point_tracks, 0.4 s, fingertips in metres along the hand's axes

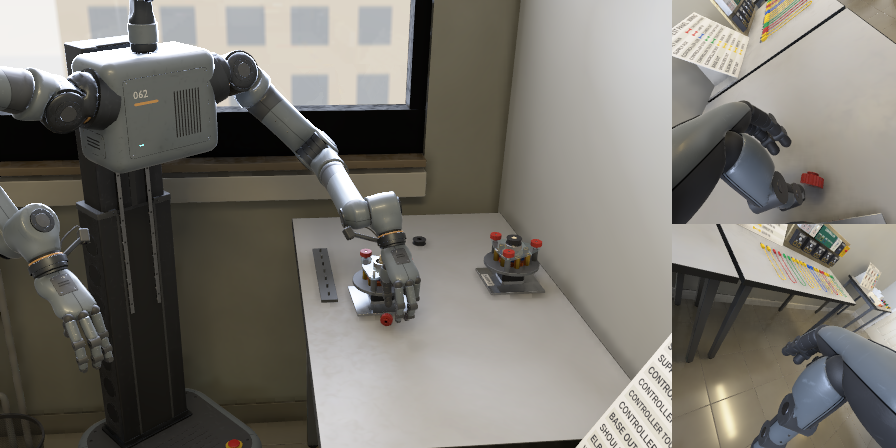R -440 210 1316, -1 92 40, 71 29 -64, 96, tips 17 -13 122, 29 106 123, 6 107 125, -18 107 121. L 131 186 1657, -1 92 40, -40 -37 84, 48, tips 17 -14 123, 26 -79 125, 6 -79 125, -13 -40 67. Base. Camera 883, 1 -92 -40
0: (75.2, 282.4, 1.268)
1: (68.0, 330.2, 1.353)
2: (100.5, 356.4, 1.279)
3 thumb: (0.017, -0.013, 0.122)
4 index: (0.029, 0.106, 0.123)
5 middle: (0.006, 0.107, 0.125)
6 ring: (-0.018, 0.107, 0.121)
10: (396.7, 258.4, 1.610)
11: (387.4, 300.2, 1.686)
12: (401.8, 314.6, 1.629)
13 thumb: (0.017, -0.014, 0.123)
14 index: (0.026, -0.079, 0.125)
15 middle: (0.006, -0.079, 0.125)
16 ring: (-0.013, -0.040, 0.067)
base: (0.000, 0.000, 0.000)

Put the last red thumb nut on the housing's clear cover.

0: (75.3, 282.3, 1.268)
1: (68.0, 330.2, 1.353)
2: (100.6, 356.4, 1.279)
4 index: (0.029, 0.106, 0.124)
10: (396.6, 264.1, 1.615)
11: (387.3, 305.6, 1.691)
12: (401.6, 320.0, 1.634)
13 thumb: (0.017, -0.014, 0.124)
16 ring: (-0.013, -0.040, 0.066)
